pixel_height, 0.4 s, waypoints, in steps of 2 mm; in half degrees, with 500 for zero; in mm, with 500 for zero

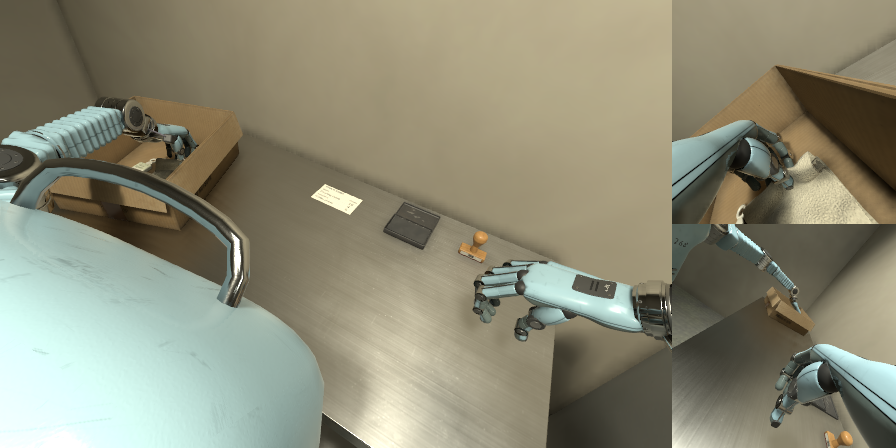R 297 419 255, 0 100 0, -76 0 65, 34, tips 16 64 127, 25 114 127, 7 114 127, -12 115 122, -28 117 106. L -387 527 785, -1 99 -10, -16 -10 -98, 0, tips 16 -81 125, 25 -95 128, 6 -96 128, -11 -90 123, -28 -93 106. Camera 1462, 6 68 73, 100 -9 0

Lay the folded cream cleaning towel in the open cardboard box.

R505322521500500500501t500499500i500500500m500500500r500500500l500500500 L184161467500500500524t501511501i500486500m500486500r500480499l500481500
